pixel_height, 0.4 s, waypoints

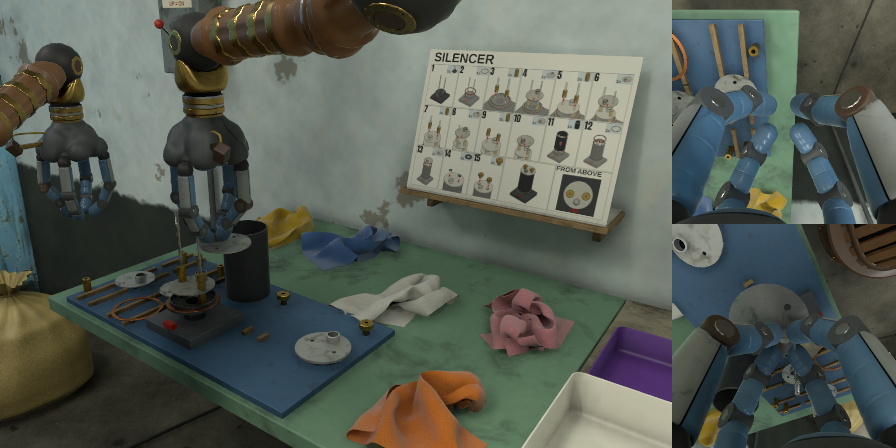R -193 315 866, 0 100 0, -92 0 38, 15, tips 0 -16 178, 17 0 178, 0 18 178, -17 0 178. L -519 368 1133, 0 100 0, -99 0 -13, 26, tips 0 22 179, 23 -1 178, 0 -23 179, -23 0 179. Base. Camera 540, 0 33 94, 100 0 0

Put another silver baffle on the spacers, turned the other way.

R180184285500416501485t500519489i473500482m500474483r526501482 L081207172499500500499t500499499i500500500m500500501r500500500 B500500500
